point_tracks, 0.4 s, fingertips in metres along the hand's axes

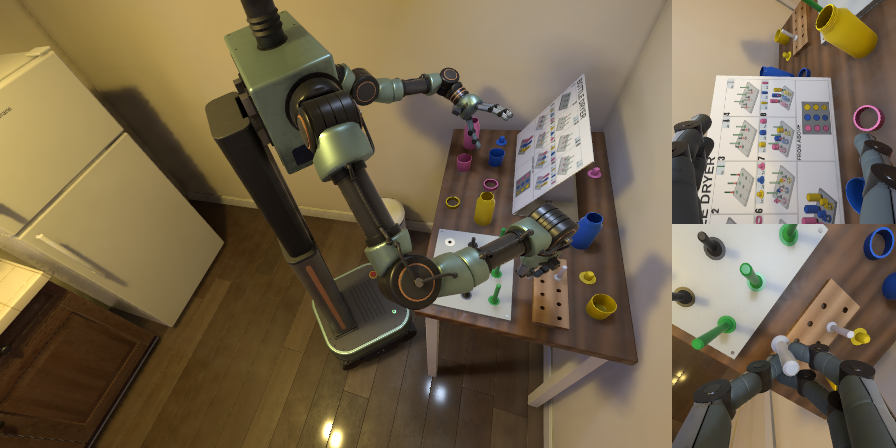R 509 119 841, 35 49 80, 86 -50 -7, 0, tips 0 -8 144, 12 12 147, -12 0 143. L 521 -313 1098, 57 79 -22, -25 42 87, 126, tips 0 75 145, 12 -74 147, -12 -74 147. Base. Camera 994, -23 -60 -77
0: (540.4, 249.5, 0.745)
1: (529.6, 271.4, 0.841)
2: (536.6, 267.6, 0.840)
3 thumb: (0.000, -0.008, 0.144)
4 index: (0.012, 0.012, 0.147)
5 middle: (-0.012, 0.000, 0.143)
10: (466.6, 104.3, 1.124)
11: (476.6, 143.5, 1.162)
12: (505.5, 114.4, 1.034)
13 thumb: (0.000, 0.075, 0.145)
14 index: (0.012, -0.074, 0.147)
15 middle: (-0.012, -0.074, 0.147)
base: (0.000, 0.000, 0.000)

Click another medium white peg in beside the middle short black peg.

0: (509.8, 243.8, 0.765)
1: (502.4, 265.7, 0.862)
2: (509.3, 261.9, 0.861)
3 thumb: (0.000, 0.009, 0.135)
4 index: (0.012, -0.009, 0.137)
5 middle: (-0.012, -0.007, 0.139)
10: (466.7, 104.3, 1.124)
11: (476.6, 143.5, 1.162)
12: (505.6, 114.4, 1.035)
